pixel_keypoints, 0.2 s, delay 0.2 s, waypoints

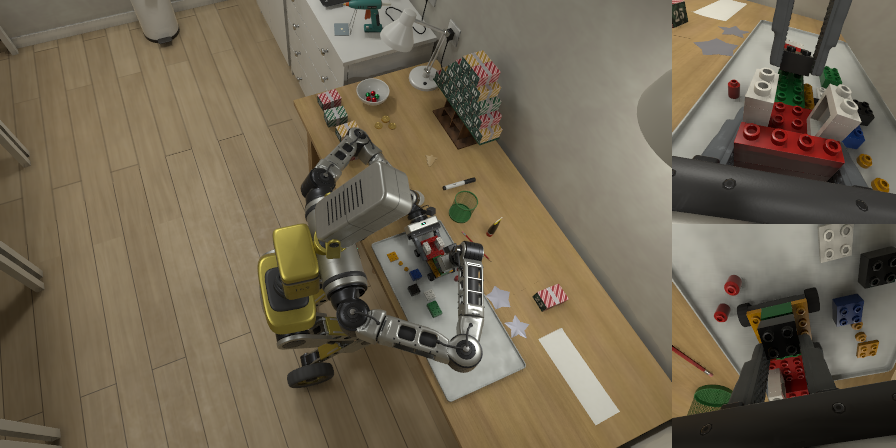R 359 129 1502, -13 22 97, -92 33 -20, 31. L 335 102 1567, 36 92 -14, -92 33 -20, 64. Base. Camera 1454, 2 -48 -88

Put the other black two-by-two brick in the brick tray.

R622546494609553492604557496 L582495500586548501604537500 B500500500
